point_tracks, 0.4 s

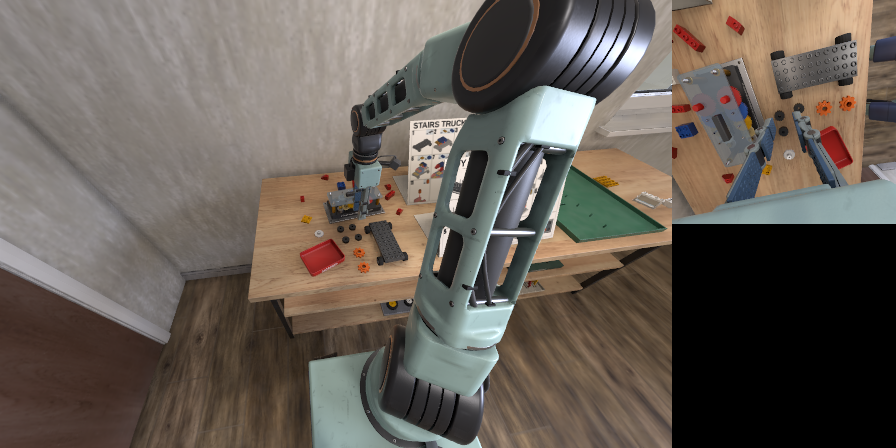R 75 -47 711, 1 67 74, 25 71 -65, 33. Base. Head -8 48. Camera 605, 0 -67 -74
0: (361.7, 177.0, 0.623)
1: (356.0, 202.8, 0.729)
2: (361.4, 213.9, 0.694)
base: (0.000, 0.000, 0.000)
head: (-0.138, 0.836)

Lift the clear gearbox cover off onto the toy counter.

0: (360.6, 167.0, 0.634)
1: (355.7, 195.0, 0.736)
2: (359.7, 202.9, 0.710)
head: (-0.136, 0.834)
